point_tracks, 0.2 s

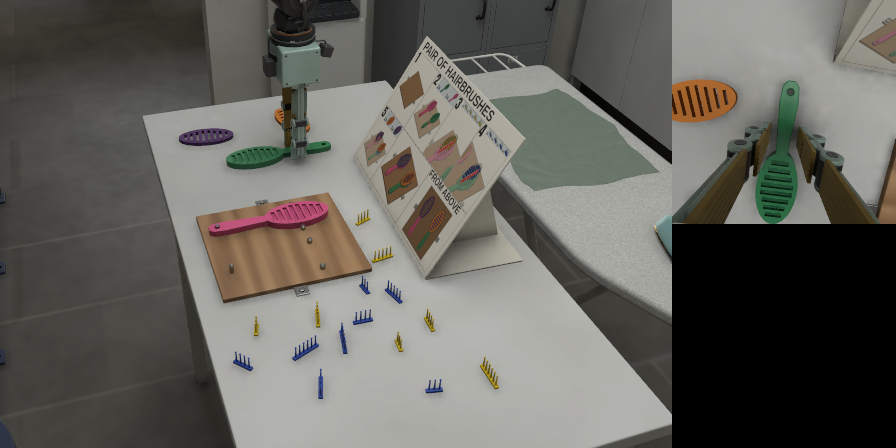R -89 -177 1682, -1 80 60, 32 57 -76, 42. Base. Camera 1779, 1 -80 -60
0: (293.1, 91.5, 1.610)
1: (290.1, 134.4, 1.705)
2: (298.1, 148.4, 1.659)
base: (0.000, 0.000, 0.000)

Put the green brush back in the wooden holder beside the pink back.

0: (293.1, 91.8, 1.610)
1: (292.7, 139.1, 1.690)
2: (295.5, 144.1, 1.674)
